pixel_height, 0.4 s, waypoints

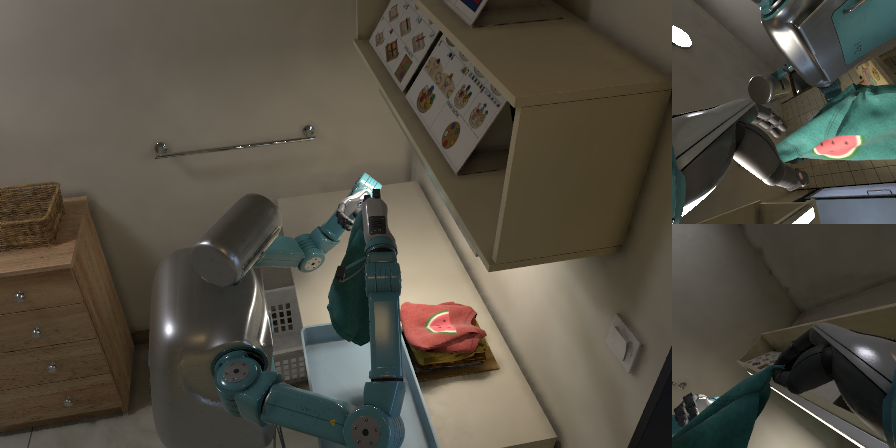R 53 786 1109, 1 41 91, 0 -91 41, 0, tips 15 41 122, 21 56 125, 5 55 124. L 39 953 1262, 39 0 -92, 85 39 36, 71, tips 15 -4 124, 21 -90 125, 4 -89 125. Base. Camera 1378, -2 60 80, 100 3 0

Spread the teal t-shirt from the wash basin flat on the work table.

R369208588500492500500t502512495i499489496m499497499 L358226445507509478504t500502500i500497500m500497500
